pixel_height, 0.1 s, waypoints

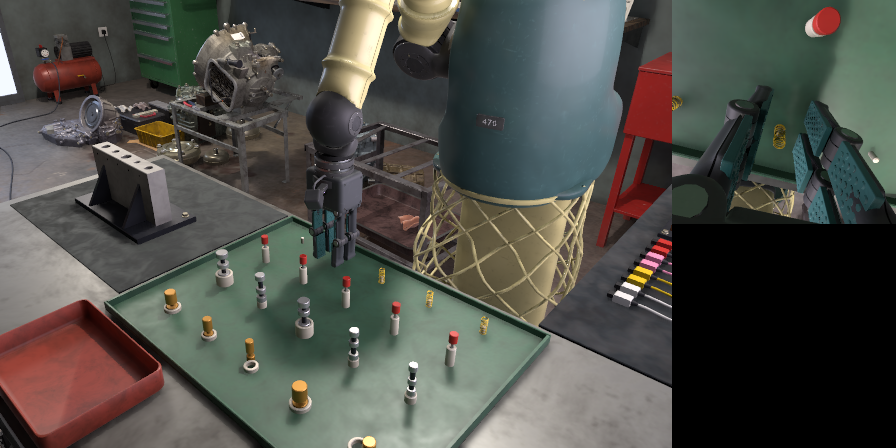R -1 486 812, 0 100 0, -74 0 68, 30. Camera 522, 0 48 88, 100 0 0

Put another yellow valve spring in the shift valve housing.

R333247037500499501478
